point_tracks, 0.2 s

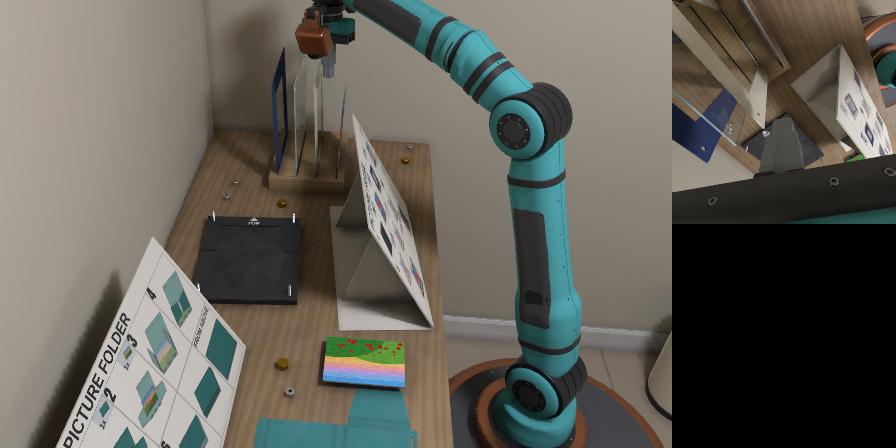R -17 -349 1544, 0 87 50, 92 20 -34, 0. Base. Camera 1001, 4 -79 -61
0: (327.5, 17.4, 1.484)
1: (323.7, 70.2, 1.547)
2: (331.6, 71.3, 1.540)
base: (0.000, 0.000, 0.000)

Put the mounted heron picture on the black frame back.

0: (328.6, 16.8, 1.486)
1: (324.8, 69.4, 1.551)
2: (332.9, 70.4, 1.544)
base: (0.000, 0.000, 0.001)
